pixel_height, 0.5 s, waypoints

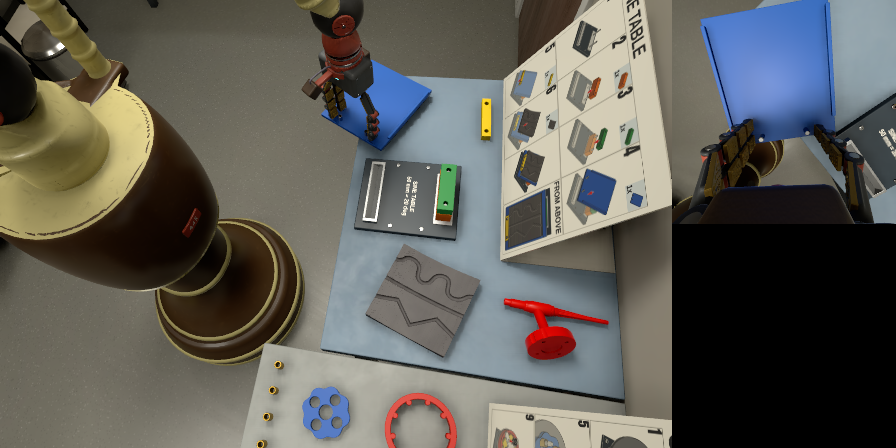R -58 750 572, 1 100 0, 70 0 -71, 92. Camera 793, -12 91 41, 99 13 0

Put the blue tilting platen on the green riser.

R348104077488498487460
